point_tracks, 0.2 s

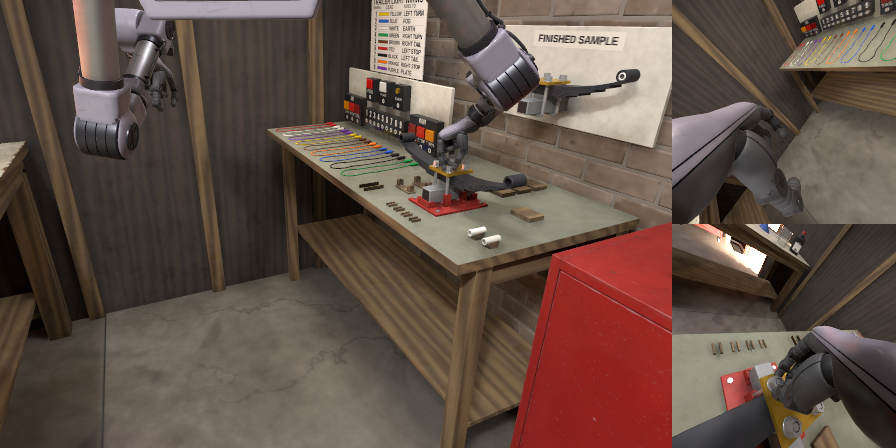R 310 -161 1235, 0 91 42, -91 -18 38, 2, tips 14 33 124, 21 58 127, 5 42 120, -12 41 57, -27 39 53. L -448 -308 1188, 1 91 42, 0 42 -91, 38, tips 15 -10 115, 24 -82 117, 5 -43 74, -11 -40 66, -27 -38 59. Base. Camera 1353, -1 -91 -41
0: (453.0, 120.1, 1.185)
1: (452.2, 164.6, 1.231)
2: (444.1, 163.6, 1.240)
3: (0.014, 0.033, 0.124)
4: (0.021, 0.058, 0.127)
5: (0.005, 0.042, 0.120)
6: (-0.012, 0.041, 0.057)
7: (-0.027, 0.039, 0.053)
10: (156.9, 57.6, 1.138)
11: (160.8, 108.1, 1.161)
12: (168.3, 104.1, 1.214)
13: (0.015, -0.010, 0.115)
14: (0.024, -0.082, 0.117)
15: (0.005, -0.043, 0.074)
16: (-0.011, -0.040, 0.066)
17: (-0.027, -0.038, 0.059)
base: (0.000, 0.000, 0.000)

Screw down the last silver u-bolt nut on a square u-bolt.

0: (453.2, 120.6, 1.185)
1: (451.9, 165.2, 1.230)
2: (444.8, 164.0, 1.240)
3: (0.019, 0.058, 0.115)
4: (0.019, 0.038, 0.118)
5: (0.005, 0.039, 0.119)
6: (-0.012, 0.042, 0.056)
7: (-0.027, 0.040, 0.051)
10: (156.9, 57.7, 1.137)
11: (160.7, 108.1, 1.161)
12: (168.2, 104.2, 1.213)
13: (0.016, -0.010, 0.115)
